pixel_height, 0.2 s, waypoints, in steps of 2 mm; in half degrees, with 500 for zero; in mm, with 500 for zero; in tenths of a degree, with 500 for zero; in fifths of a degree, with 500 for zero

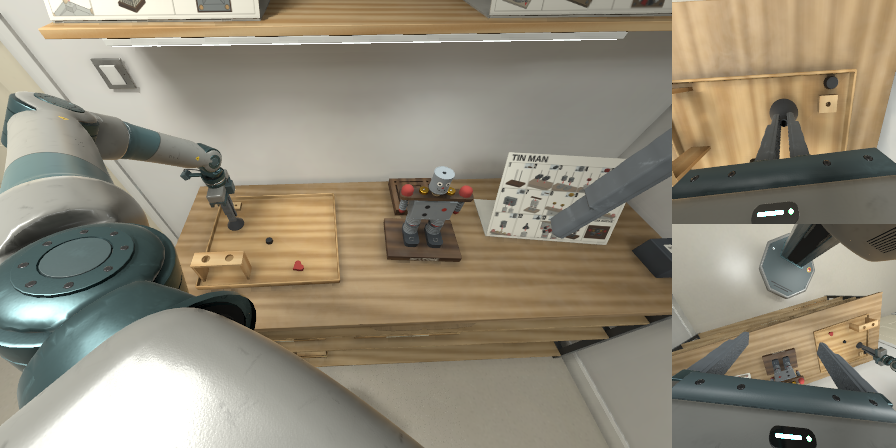R 298 221 145, -18 98 8, -92 -19 35, 128. L -378 732 628, 0 100 0, -14 0 99, 13. Base. Head 36 51. Camera 1582, 0 78 63, 100 0 0

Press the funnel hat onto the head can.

R634249680 L243211437500500500494 B500500500 E497499
